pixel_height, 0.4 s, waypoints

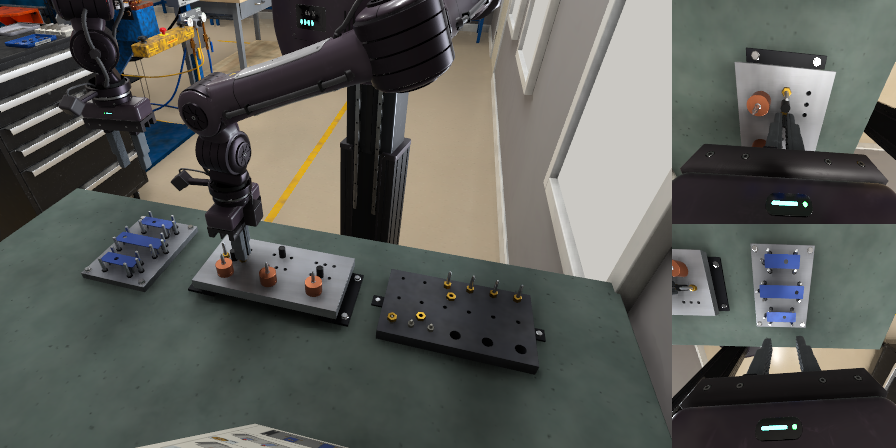R -389 388 697, 0 100 0, -99 0 16, 34. L -174 505 568, 0 100 0, 27 0 96, 5. Base. Camera 571, 0 61 79, 100 0 0

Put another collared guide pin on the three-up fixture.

R133160183500500500500 L242250066500500500511 B500500500
